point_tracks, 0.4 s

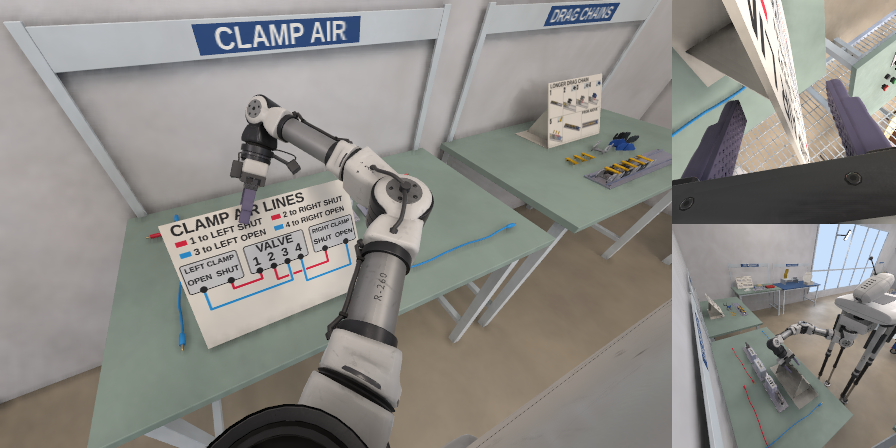R -206 -19 588, -24 97 9, 37 18 -91, 62. Base. Head -25 43. Camera 630, 0 -73 -68
0: (254.3, 161.4, 0.577)
1: (242.1, 211.9, 0.625)
2: (243.8, 217.4, 0.550)
base: (0.000, 0.000, 0.000)
head: (-0.442, 0.754)

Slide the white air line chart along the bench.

0: (254.2, 161.4, 0.577)
1: (242.3, 213.2, 0.607)
2: (243.2, 216.0, 0.568)
